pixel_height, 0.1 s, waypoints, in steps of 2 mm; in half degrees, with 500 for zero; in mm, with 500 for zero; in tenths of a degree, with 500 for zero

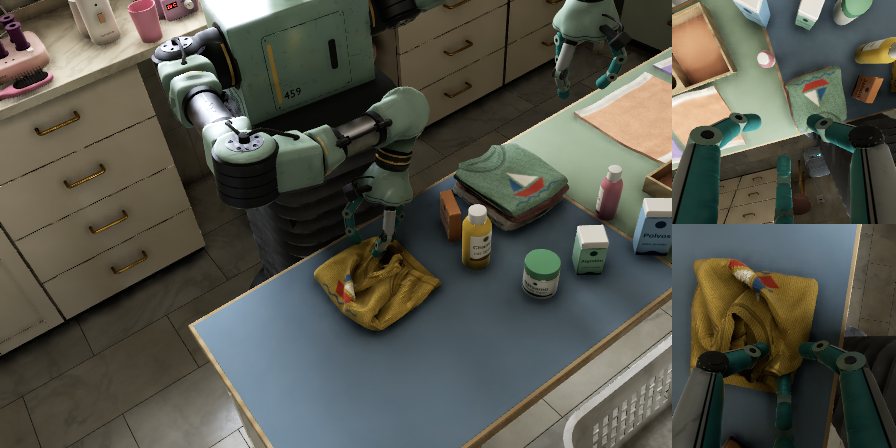R -39 840 805, -29 91 -28, -26 21 94, 39, tips 0 -28 147, 24 14 146, -24 14 146. L 320 636 937, 0 100 0, -70 0 -72, 60, tips 0 38 147, 33 -19 147, -33 -19 147. Base. Camera 1704, -9 70 71, 99 12 0

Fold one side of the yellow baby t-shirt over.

R374238433500500500501t500500500i501500500m500500500 L576079534500500500499t500500500i500499500m500500500
